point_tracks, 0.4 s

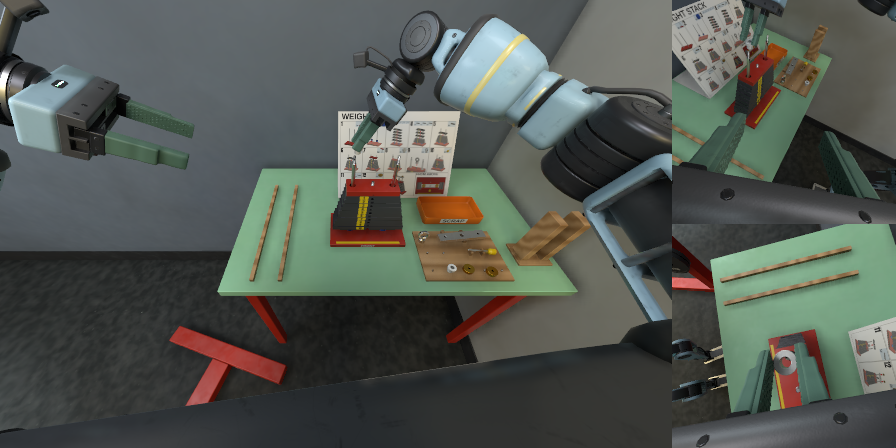R 51 -191 521, -50 57 65, -1 -75 66, 23. L -212 -111 305, 80 16 58, 31 72 -62, 74. Base. Head -7 49. Camera 588, 0 -66 -75
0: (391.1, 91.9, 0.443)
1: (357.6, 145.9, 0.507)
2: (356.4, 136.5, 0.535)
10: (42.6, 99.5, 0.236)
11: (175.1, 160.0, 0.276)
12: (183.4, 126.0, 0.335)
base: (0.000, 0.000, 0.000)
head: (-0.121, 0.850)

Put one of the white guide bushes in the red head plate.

0: (386.4, 104.4, 0.461)
1: (354.3, 152.3, 0.533)
2: (353.8, 147.8, 0.546)
10: (42.7, 99.4, 0.236)
11: (175.3, 160.0, 0.276)
12: (183.5, 125.9, 0.335)
